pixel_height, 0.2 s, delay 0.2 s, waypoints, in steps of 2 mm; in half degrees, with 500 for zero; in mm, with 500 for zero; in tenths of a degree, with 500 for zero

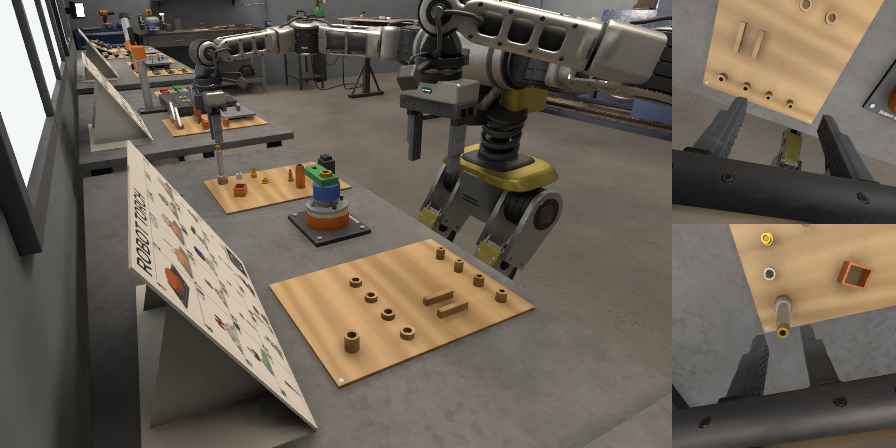R -324 318 1195, 0 100 0, 45 0 -89, 32. L 146 226 689, 0 100 0, -60 0 80, 70. Base. Camera 1236, -1 44 90, 100 2 0

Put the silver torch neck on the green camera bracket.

R218148442500500500500 L432157505 B500500500
